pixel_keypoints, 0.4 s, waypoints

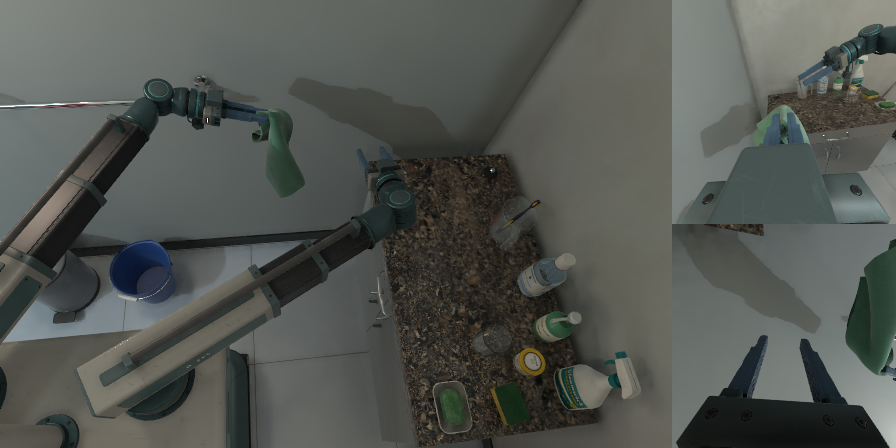R 89 -181 1076, -21 -63 75, -98 14 -15, 48. L -181 -267 1048, 95 10 29, 4 90 -44, 9. Camera 2075, 7 -44 -90

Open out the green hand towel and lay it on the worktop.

R529419510516381508492396500 L363315496412339483415330480
